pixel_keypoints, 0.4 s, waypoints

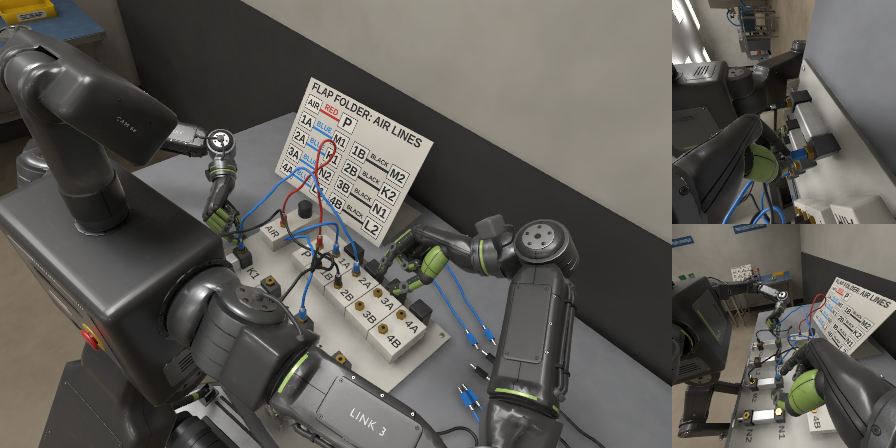R 85 83 661, -70 64 31, -34 -68 65, 13, tips 15 27 124, 15 67 126, 7 43 74, -10 40 66, -22 39 59. L -226 30 990, 60 79 10, 61 -54 58, 0, tips 14 -39 124, 16 -55 125, 7 -45 63, -10 -43 56, -22 -41 50. Base. Camera 826, 6 -70 -71

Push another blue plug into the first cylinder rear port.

R614505500559593497548566502t500500500i500500500m500500500r500500500l500500500 L370454497405512497399520497t504473488i505525487m500500500r500500500l501500501 B500500500
